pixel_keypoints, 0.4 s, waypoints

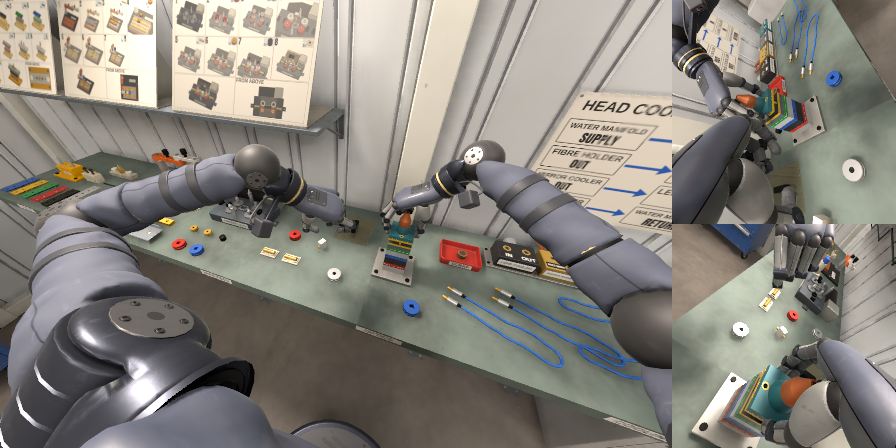R 167 15 562, 0 75 66, -94 -22 25, 52, tips 16 13 124, 24 80 125, 6 80 126, -10 43 56, -22 42 51. L -18 19 526, 4 50 86, -100 -1 5, 25, tips 16 -19 107, 17 -74 107, 6 -44 74, -10 -40 66, -22 -39 59. Base. Head 33 42. Camera 536, 0 -75 -67

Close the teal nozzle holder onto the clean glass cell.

R575453512576516514554509507t501531493i499484498m500484496r500499500l501500500 L487466498484510498500511499t500501500i500499500m500500500r500500499l500500500 B500500500
